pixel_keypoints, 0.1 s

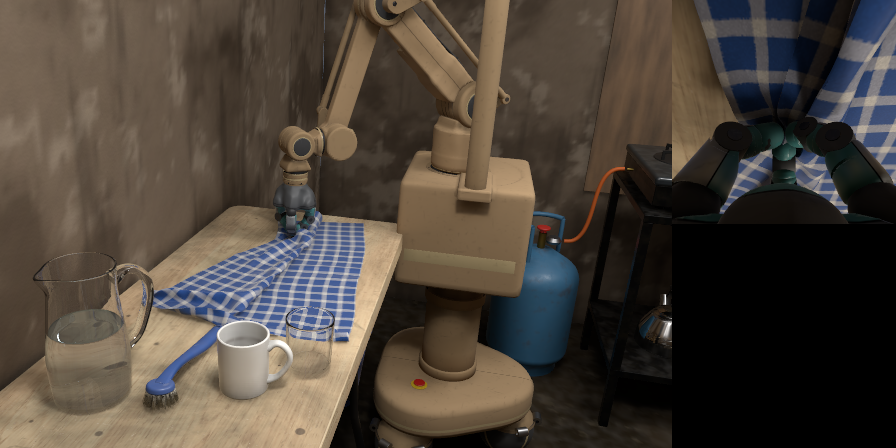R -106 11 1584, -6 93 37, 81 26 -52, 4, tips 0 -12 114, 11 7 115, -10 6 114. Camera 592, 4 -94 -35

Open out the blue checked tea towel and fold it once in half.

R458436500454503498459505501t500508493i487492486m513493487
